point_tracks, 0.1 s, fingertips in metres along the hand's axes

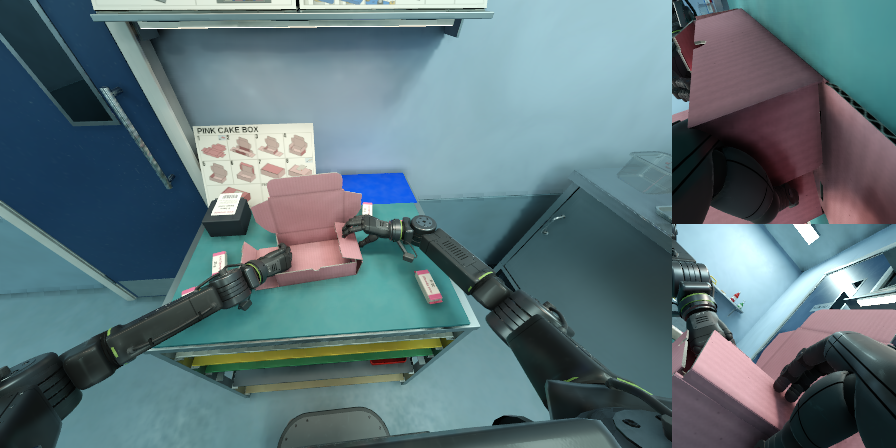R 41 43 655, -76 39 51, -64 -57 -52, 50, tips 13 -2 106, 18 61 105, 3 61 104, -10 58 102, -23 60 92. L -166 95 676, -17 -26 95, -98 14 -14, 0, tips 8 -33 103, 17 -43 105, 5 -43 106, -11 -43 101, -23 -42 91. Base. Head -5 46. Camera 1451, 0 -69 -72
0: (385.1, 221.3, 0.594)
1: (356.1, 243.9, 0.673)
2: (341.5, 231.0, 0.637)
3 thumb: (0.013, -0.002, 0.106)
4 index: (0.018, 0.061, 0.105)
5 middle: (0.003, 0.061, 0.104)
6 ring: (-0.010, 0.058, 0.102)
7 little: (-0.023, 0.060, 0.092)
10: (277.2, 272.9, 0.562)
11: (276.8, 254.9, 0.675)
12: (283.5, 253.8, 0.678)
13 thumb: (0.008, -0.033, 0.103)
14 index: (0.017, -0.043, 0.105)
15 middle: (0.005, -0.043, 0.106)
16 ring: (-0.011, -0.043, 0.101)
17 little: (-0.023, -0.042, 0.091)
base: (0.000, 0.000, 0.000)
head: (-0.089, 0.804)

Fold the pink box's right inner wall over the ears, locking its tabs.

0: (383.8, 220.5, 0.594)
1: (354.6, 243.0, 0.672)
2: (340.7, 230.8, 0.637)
3 thumb: (0.012, 0.002, 0.106)
4 index: (0.018, 0.061, 0.104)
10: (278.0, 276.3, 0.573)
11: (277.4, 255.6, 0.684)
12: (284.0, 254.6, 0.686)
13 thumb: (0.018, -0.070, 0.079)
14 index: (0.016, -0.024, 0.094)
15 middle: (0.004, -0.031, 0.099)
16 ring: (-0.010, -0.040, 0.100)
head: (-0.092, 0.803)
